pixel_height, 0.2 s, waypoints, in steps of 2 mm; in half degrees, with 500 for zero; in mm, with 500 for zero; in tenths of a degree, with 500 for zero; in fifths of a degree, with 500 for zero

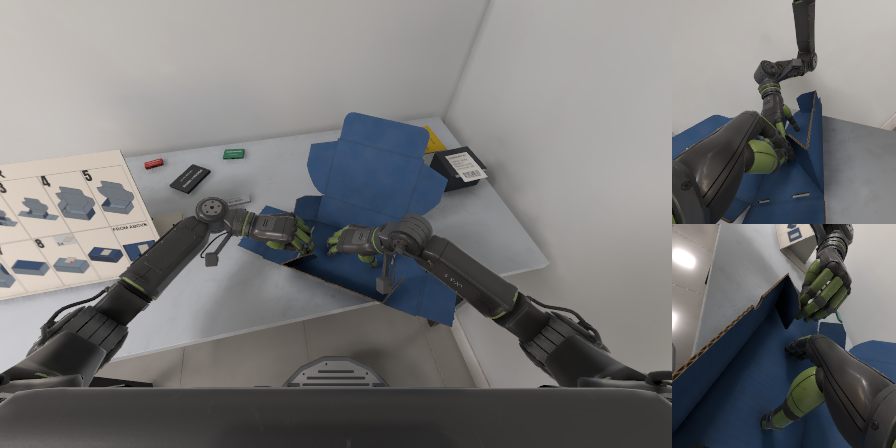R 42 603 312, 3 99 15, -94 -2 34, 96, tips 15 -12 122, 21 106 124, 4 106 126, -12 106 122, -28 105 102. L -77 559 308, 57 82 -6, -81 57 9, 0, tips 13 -52 120, 21 -45 123, 9 -56 127, -13 -51 122, -27 -53 109. Base. Head 0 55. Camera 1418, 0 82 57, 100 0 0

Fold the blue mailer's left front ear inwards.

R352260402498501498500t504504501i500500501m500501500r500500500l500500500 L301246428500500500500t508472482i498515491m496516491r500499500l500500500 B500500500
